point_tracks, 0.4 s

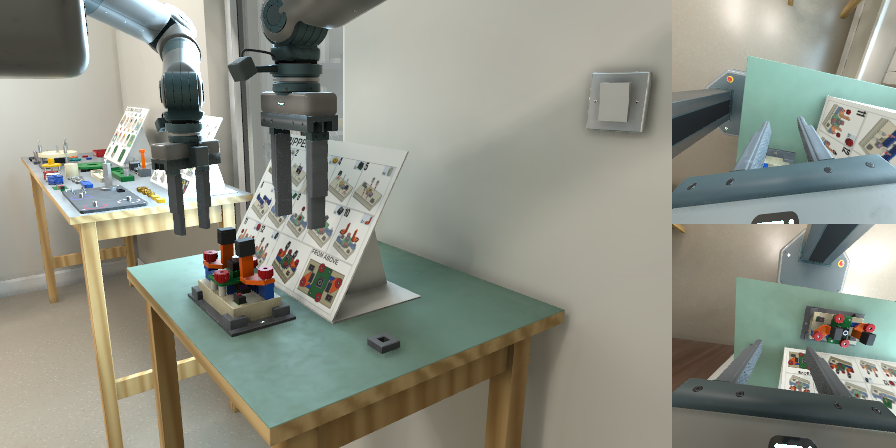R -52 -16 741, 0 97 26, -56 -21 80, 80. L -286 3 1040, 0 97 25, 58 -21 79, 50. Base. Camera 367, 0 -97 -25
0: (296.4, 126.0, 0.710)
1: (316.9, 219.3, 0.701)
2: (281.2, 205.5, 0.781)
10: (186.8, 164.5, 1.010)
11: (205.0, 221.0, 1.068)
12: (177.0, 228.4, 1.013)
base: (0.000, 0.000, 0.000)

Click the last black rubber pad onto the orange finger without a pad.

0: (301.0, 131.0, 0.701)
1: (321.8, 225.5, 0.691)
2: (285.4, 211.2, 0.771)
10: (186.9, 164.9, 1.010)
11: (205.1, 221.3, 1.068)
12: (177.1, 228.7, 1.013)
base: (0.000, 0.000, -0.001)
